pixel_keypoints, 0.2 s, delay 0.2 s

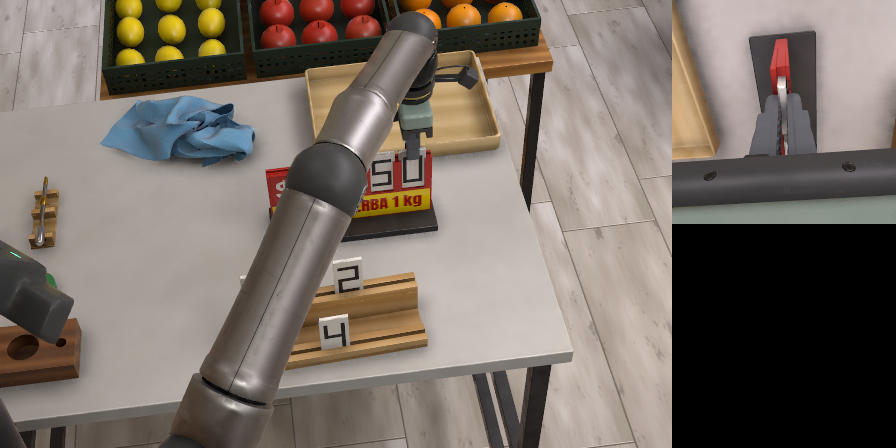R 123 -120 1735, 6 67 74, 11 73 -68, 5. Camera 1356, -6 -68 -74

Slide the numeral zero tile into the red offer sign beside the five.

R574303500571365510578412490
